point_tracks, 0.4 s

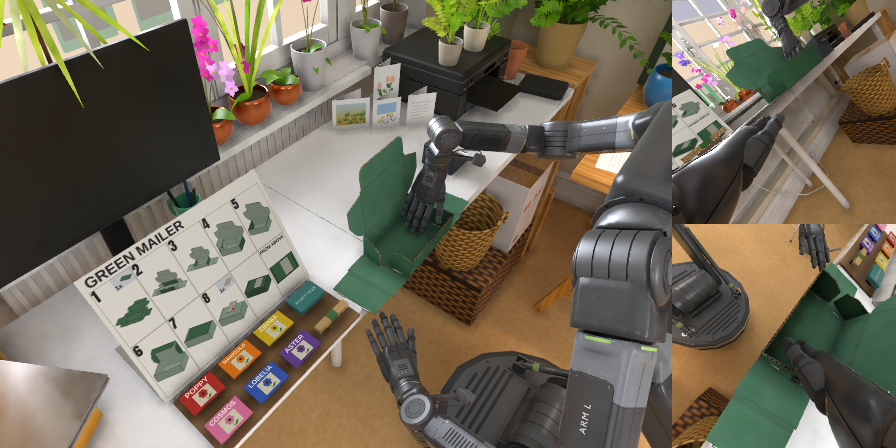R 278 -56 1249, 31 36 88, -53 83 -15, 29, tips 56 104 74, 27 143 97, 4 153 102, -18 145 97, -40 123 85. L 138 317 1055, -9 29 95, 19 94 -27, 29, tips 56 -104 74, 27 -144 97, 4 -154 102, -17 -142 102, -40 -123 85. Base. Camera 1609, -2 -72 -69
0: (430.7, 183.7, 1.143)
1: (440.6, 195.1, 1.252)
2: (431.6, 210.0, 1.245)
3: (0.056, 0.104, 0.074)
4: (0.027, 0.143, 0.097)
5: (0.004, 0.153, 0.102)
6: (-0.018, 0.145, 0.097)
7: (-0.040, 0.123, 0.085)
10: (406.7, 359.4, 0.941)
11: (396.8, 370.4, 1.048)
12: (391.9, 348.6, 1.062)
13: (0.056, -0.104, 0.074)
14: (0.027, -0.144, 0.097)
15: (0.004, -0.154, 0.102)
16: (-0.017, -0.142, 0.102)
17: (-0.040, -0.123, 0.085)
base: (0.000, 0.000, 0.000)

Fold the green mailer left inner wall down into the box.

0: (430.2, 187.1, 1.149)
1: (440.1, 198.6, 1.257)
2: (434.1, 209.1, 1.253)
5: (0.005, 0.144, 0.110)
6: (-0.018, 0.145, 0.098)
10: (401.8, 356.3, 0.946)
11: (392.4, 367.5, 1.053)
12: (387.6, 345.9, 1.067)
13: (0.055, -0.104, 0.074)
14: (0.027, -0.144, 0.096)
15: (0.004, -0.154, 0.101)
16: (-0.018, -0.145, 0.097)
